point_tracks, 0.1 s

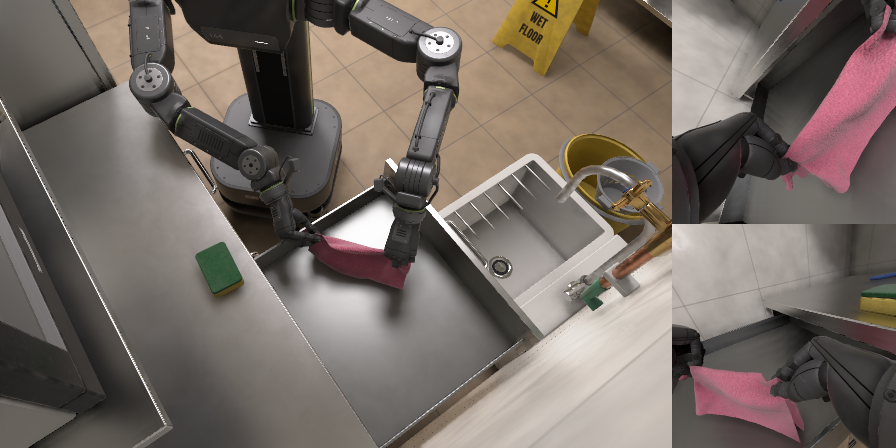R -46 30 1127, 76 46 47, -24 86 -45, 0, tips 13 32 106, 19 41 105, 7 42 107, -8 36 47, -18 35 43. L 131 75 1113, 15 51 85, 38 -82 42, 0, tips 13 -32 105, 20 -40 105, 5 -40 106, -8 -36 48, -18 -35 43. Camera 1141, 0 -43 -90
0: (268.8, 211.1, 1.071)
1: (315.1, 232.9, 1.132)
2: (312.7, 240.9, 1.123)
3: (0.013, 0.032, 0.106)
4: (0.019, 0.041, 0.105)
5: (0.007, 0.042, 0.107)
6: (-0.008, 0.036, 0.047)
7: (-0.018, 0.035, 0.043)
10: (393.0, 230.3, 1.011)
11: (397.8, 254.2, 1.117)
12: (394.7, 262.1, 1.109)
13: (0.013, -0.032, 0.105)
14: (0.020, -0.040, 0.105)
15: (0.005, -0.040, 0.106)
16: (-0.008, -0.036, 0.048)
17: (-0.018, -0.035, 0.043)

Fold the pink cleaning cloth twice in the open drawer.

0: (269.3, 210.1, 1.072)
1: (315.1, 231.9, 1.134)
2: (312.8, 240.0, 1.125)
3: (0.014, 0.052, 0.098)
4: (0.017, 0.033, 0.101)
5: (0.004, 0.031, 0.101)
6: (-0.008, 0.035, 0.048)
7: (-0.018, 0.034, 0.043)
10: (393.3, 228.8, 1.014)
11: (397.9, 252.5, 1.121)
12: (394.8, 260.4, 1.112)
13: (0.015, -0.049, 0.098)
14: (0.017, -0.031, 0.101)
15: (0.004, -0.031, 0.100)
16: (-0.009, -0.036, 0.047)
